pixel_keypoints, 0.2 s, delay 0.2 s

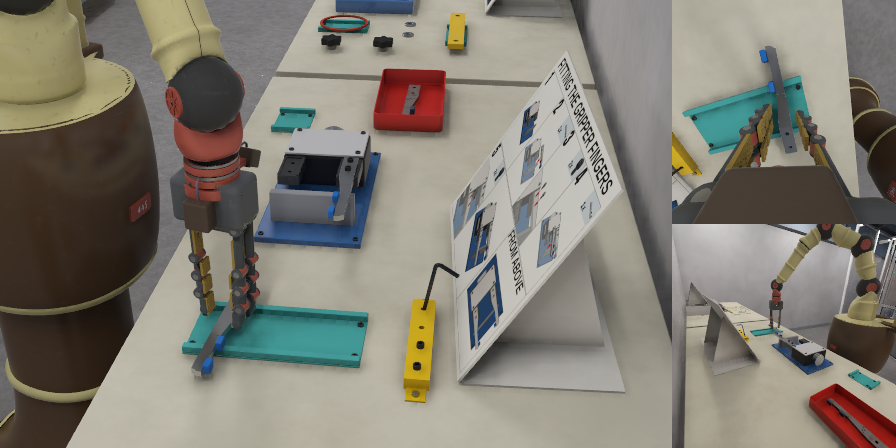R -139 97 1121, 1 86 51, -93 -18 33, 38. Base. Camera 691, -1 -86 -50

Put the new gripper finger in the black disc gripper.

R382503507407632507372619505 B500500500
